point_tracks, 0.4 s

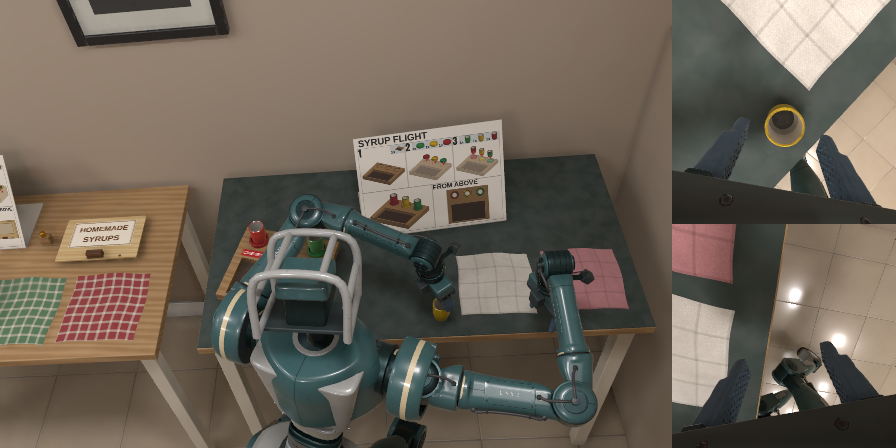R 507 222 1640, 10 65 76, 39 67 -63, 70. L 267 186 1730, 28 55 79, 47 64 -61, 67. Base. Camera 1547, -10 -65 -76
0: (550.0, 285.9, 1.550)
1: (532.3, 300.5, 1.669)
2: (553.8, 328.5, 1.612)
10: (431.4, 272.4, 1.635)
11: (448.7, 307.5, 1.703)
12: (429.5, 283.7, 1.756)
base: (0.000, 0.000, 0.000)

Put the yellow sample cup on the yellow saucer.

0: (550.1, 285.9, 1.550)
1: (531.1, 299.0, 1.672)
2: (555.1, 330.1, 1.609)
10: (432.3, 275.3, 1.643)
11: (450.0, 310.5, 1.710)
12: (430.2, 285.9, 1.765)
